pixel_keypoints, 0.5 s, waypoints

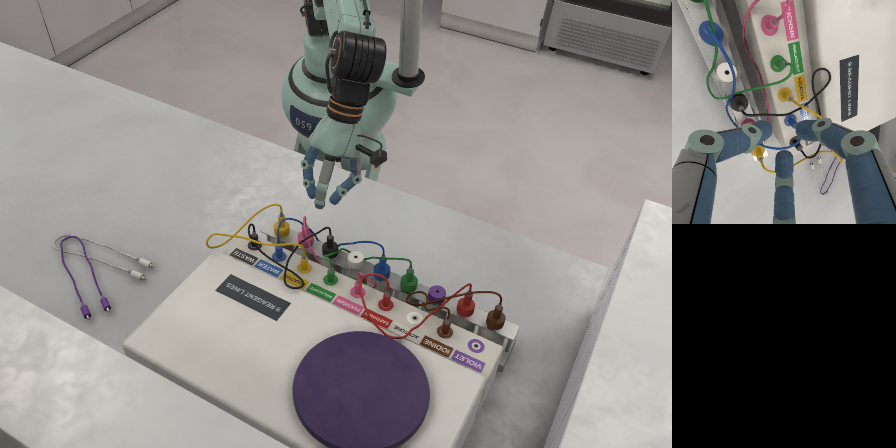R -23 -49 1150, -23 86 45, -92 -4 -39, 26, tips 0 -21 146, 18 11 147, -18 11 146. Base. Camera 1027, 1 -71 -70

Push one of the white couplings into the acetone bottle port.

R422313515450405504422410528t500501500i500500500m500500500 B500500500
